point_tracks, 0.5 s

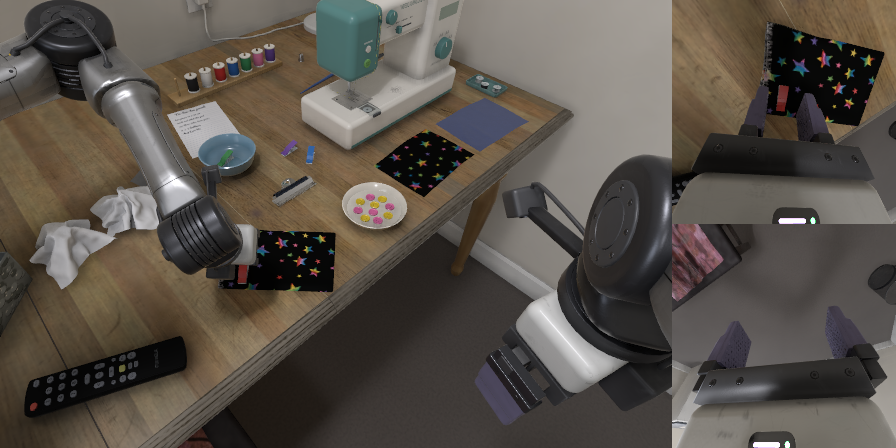R 173 116 332, 0 62 78, 90 -34 27, 94. L -161 43 657, 0 18 98, 100 2 0, 38. Base. Camera 590, 2 -67 -74
0: (630.9, 293.1, 0.238)
1: (492.0, 397.6, 0.317)
2: (598.8, 336.1, 0.348)
10: (212.7, 239.9, 0.538)
11: (252.4, 250.4, 0.656)
12: (216.5, 249.5, 0.657)
base: (0.000, 0.000, 0.000)

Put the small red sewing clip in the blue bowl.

0: (631.1, 293.0, 0.238)
1: (492.1, 397.6, 0.317)
2: (598.9, 336.0, 0.348)
10: (220.0, 249.1, 0.571)
11: (256.9, 257.7, 0.689)
12: (222.8, 256.6, 0.689)
